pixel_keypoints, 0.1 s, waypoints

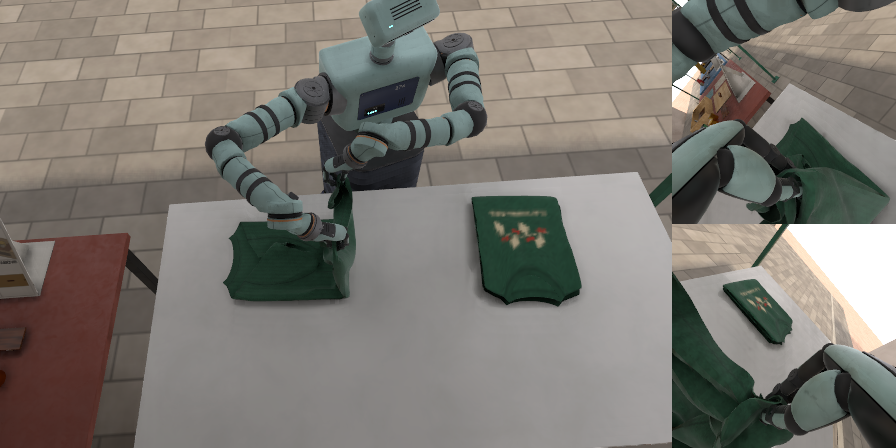R 2 53 1123, 9 50 86, 100 -2 -9, 1, tips 14 27 105, 18 40 105, 7 41 107. L 6 -118 1220, 9 49 86, 100 -3 -9, 0, tips 12 -30 106, 17 -43 106, 3 -43 104. Base. Camera 1284, -4 -50 -87

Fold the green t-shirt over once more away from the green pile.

R494494500497531499502530500t501525491i498486494m497490495 L497392500505433500498434500t503475489i499517493m501505498 B500500500
